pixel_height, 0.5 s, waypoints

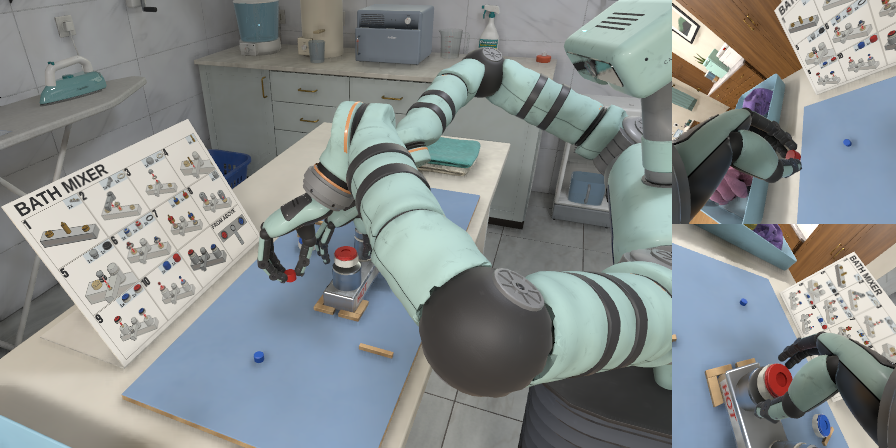R 4 477 728, 0 100 0, -99 0 -12, 57, tips 13 4 105, 21 74 105, 5 74 106. L -70 376 537, 0 100 0, 97 0 25, 9, tips 13 -28 104, 20 -50 105, 6 -50 105. Base. Camera 587, -1 50 87, 100 3 0

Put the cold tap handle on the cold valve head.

R342239135500500500501t500500500i500500500m500501500 L289269212500500500491t500494498i500502499m500503499 B500500500
